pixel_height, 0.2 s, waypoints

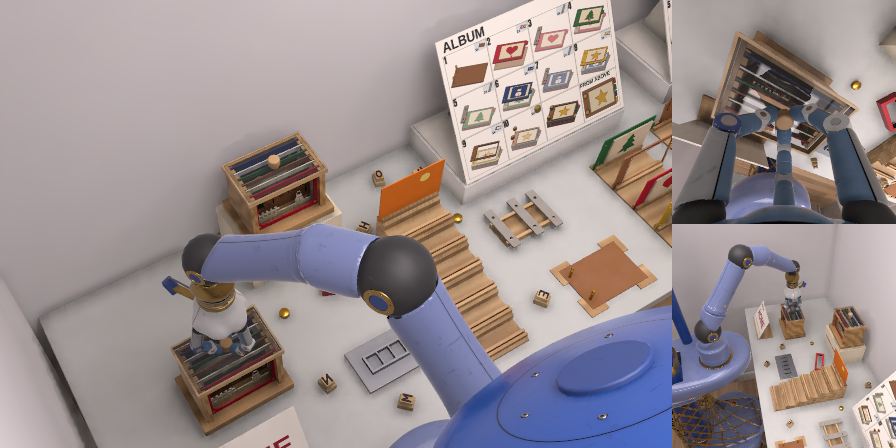R -188 1268 696, -1 100 1, 85 0 53, 15, tips 0 -16 146, 14 7 146, -13 7 146. Base. Camera 1424, 0 80 60, 100 0 0

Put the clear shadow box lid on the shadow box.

R225343155500500500485t500520489i475483481m524488484
